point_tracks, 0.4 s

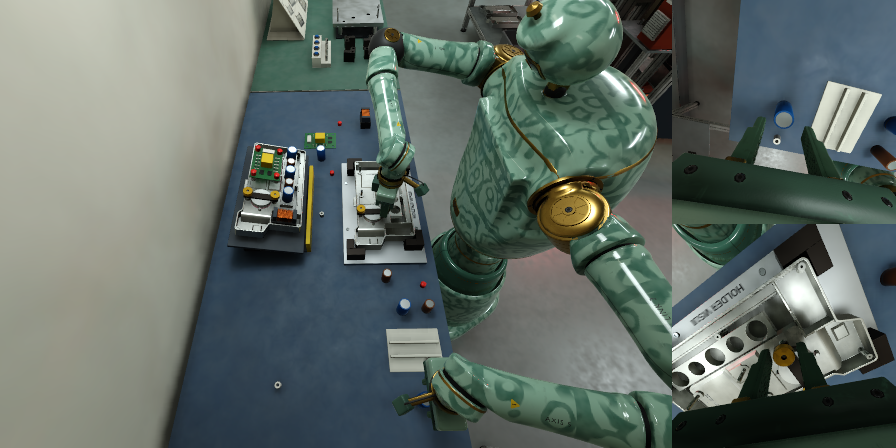R 143 -46 905, 2 55 83, -32 80 -52, 33. L 193 353 639, 1 55 84, -1 -84 55, 47. Base. Camera 819, -1 -55 -84
0: (389.8, 179.1, 0.805)
1: (386.8, 200.0, 0.918)
2: (382.5, 214.0, 0.891)
10: (446.5, 390.8, 0.538)
11: (426.8, 378.4, 0.657)
12: (432.7, 415.9, 0.620)
base: (0.000, 0.000, 0.000)

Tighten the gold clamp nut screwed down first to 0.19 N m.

0: (389.6, 178.8, 0.804)
1: (379.4, 200.4, 0.917)
2: (389.9, 213.0, 0.892)
10: (446.5, 390.7, 0.538)
11: (426.8, 378.3, 0.657)
12: (432.7, 415.9, 0.620)
